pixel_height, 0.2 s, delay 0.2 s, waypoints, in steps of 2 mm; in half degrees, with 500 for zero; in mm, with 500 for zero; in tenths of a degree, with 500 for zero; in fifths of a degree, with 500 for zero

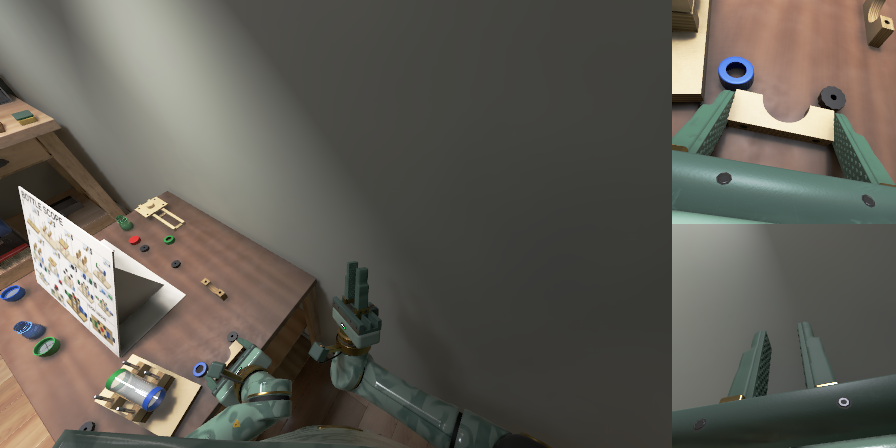R 39 408 252, 3 -80 60, 42 -53 -73, 26. L -261 670 168, -68 57 46, 55 -1 83, 85. Base. Head 3 48. Camera 1445, 0 74 67, 100 0 0

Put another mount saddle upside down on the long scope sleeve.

R356270519500500499500 L222356401500500500490 B500500500
